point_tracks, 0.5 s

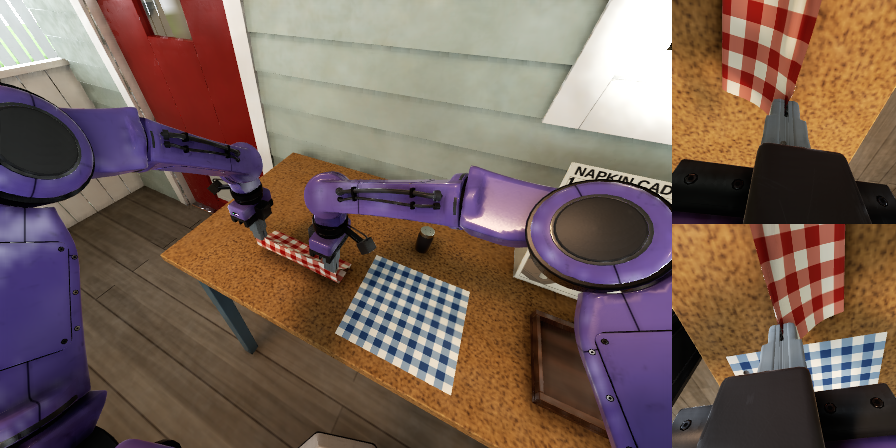R -11 96 602, 0 71 70, 47 -62 63, 2. L -200 25 677, 0 71 70, -47 62 -63, 2. Base. Camera 574, 0 -71 -70
0: (329.5, 228.1, 0.518)
1: (328.2, 267.1, 0.596)
2: (332.6, 260.4, 0.609)
10: (248.3, 196.7, 0.592)
11: (256.3, 235.0, 0.670)
12: (261.7, 229.7, 0.684)
base: (0.000, 0.000, 0.000)

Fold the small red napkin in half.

0: (315.8, 268.1, 0.523)
1: (316.3, 301.3, 0.601)
2: (320.6, 294.6, 0.613)
10: (236.6, 232.3, 0.596)
11: (246.1, 266.2, 0.674)
12: (251.3, 260.7, 0.687)
